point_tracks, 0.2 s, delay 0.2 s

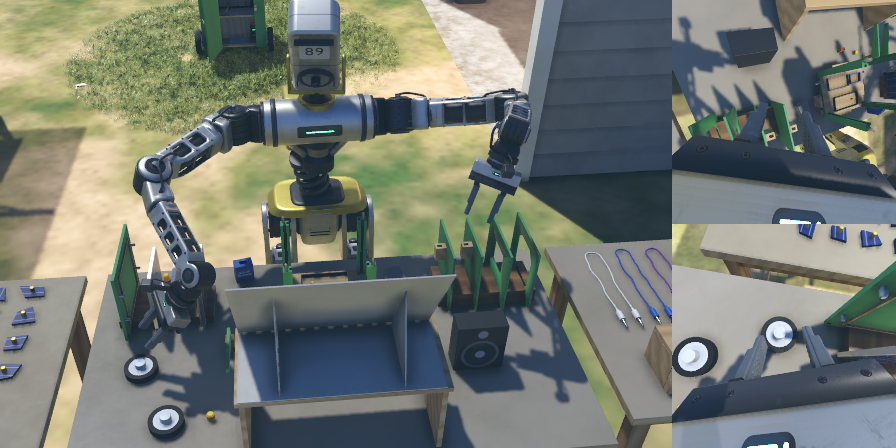R -439 257 1678, -63 68 36, -41 -69 59, 50. L 338 -25 1692, -31 89 33, -91 -38 15, 45. Base. Camera 1334, 0 -80 -61
0: (175.4, 300.1, 1.635)
1: (150.8, 345.1, 1.658)
2: (143.2, 321.5, 1.699)
10: (498.2, 165.7, 1.653)
11: (465.4, 207.4, 1.697)
12: (491.6, 217.7, 1.687)
base: (0.000, 0.000, 0.000)

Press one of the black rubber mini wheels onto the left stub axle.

0: (176.1, 322.1, 1.656)
1: (138.7, 359.2, 1.666)
2: (140.4, 336.3, 1.719)
10: (498.2, 165.8, 1.653)
11: (465.4, 207.4, 1.697)
12: (491.6, 217.7, 1.687)
